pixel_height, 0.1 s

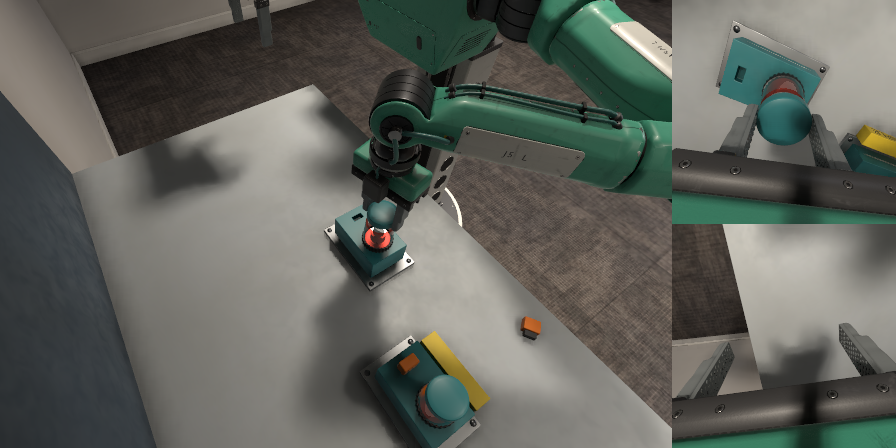R -170 360 747, 0 100 0, 60 0 -80, 110. L 83 478 361, 0 100 0, 73 0 -68, 53. Camera 621, 1 82 58, 100 -1 0

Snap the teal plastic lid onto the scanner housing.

R251026260500500500500 L382214137500500500491
